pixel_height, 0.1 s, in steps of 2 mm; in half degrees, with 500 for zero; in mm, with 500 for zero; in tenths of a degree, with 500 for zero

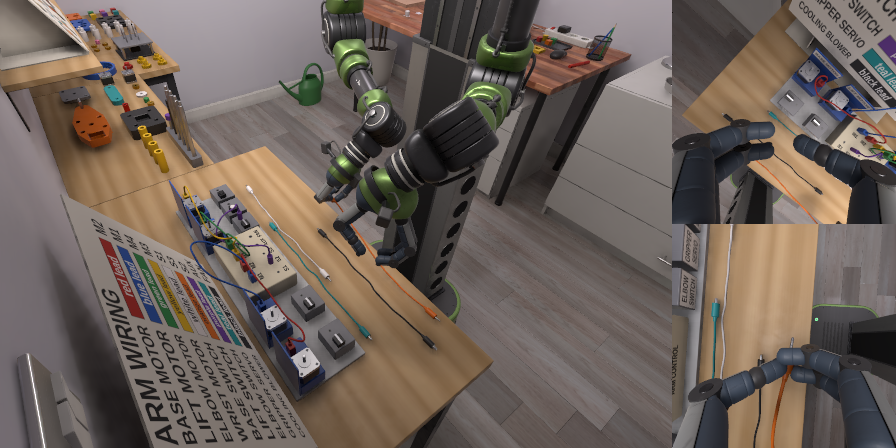R -3 627 734, -29 94 20, 70 6 71, 0, tips 0 -6 128, 12 2 128, -12 13 132. L 64 474 412, -17 96 -25, -95 -9 29, 17, tips 0 18 130, 12 -17 130, -12 -16 130. Base. Camera 1502, 1 70 72, 100 -2 0

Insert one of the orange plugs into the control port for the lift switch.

R320183453469518499500t500509494i500494495m500483487 L369257514500500500501t500500500i500500500m500500499 B500500500
